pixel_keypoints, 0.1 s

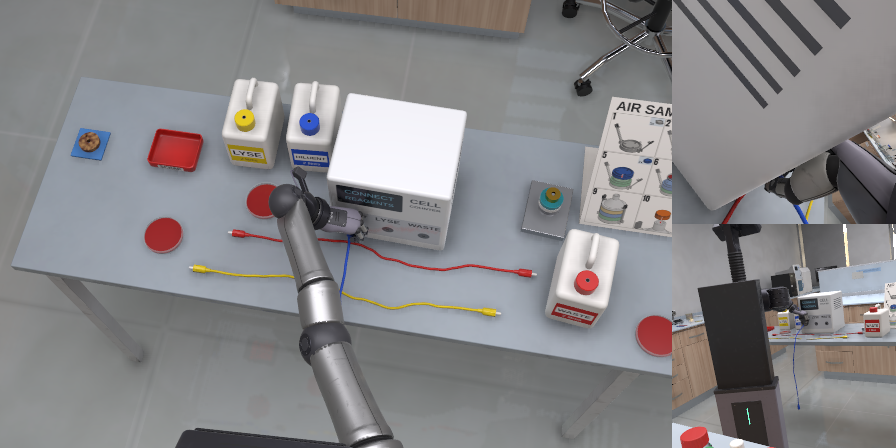R 33 10 1772, 17 34 93, 98 4 -19, 9, tips 11 26 105, 21 48 107, 3 48 106, -10 43 101. Base. Camera 2538, -6 -42 -91

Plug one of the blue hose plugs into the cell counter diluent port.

R505473501510504501519503501t505527489i496484493m501490495r500498499
